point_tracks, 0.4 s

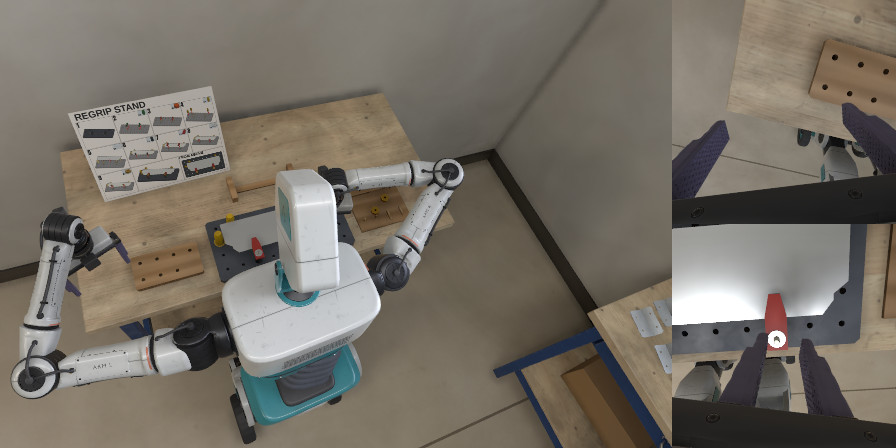R -41 11 1402, -15 48 87, 98 -7 21, 36. L -613 131 1161, -15 47 87, 70 -57 43, 128. Base. Camera 1328, 15 -48 -87
0: (327.0, 207.4, 1.298)
1: (313.2, 227.2, 1.396)
2: (330.6, 226.0, 1.408)
10: (84.7, 254.3, 1.057)
11: (125.9, 256.2, 1.193)
12: (73.3, 291.1, 1.130)
base: (0.000, 0.000, 0.000)

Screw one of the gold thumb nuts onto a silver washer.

0: (347.4, 194.8, 1.320)
1: (331.7, 215.5, 1.418)
2: (350.1, 214.0, 1.431)
10: (84.8, 254.2, 1.057)
11: (126.1, 256.1, 1.193)
12: (73.4, 291.0, 1.129)
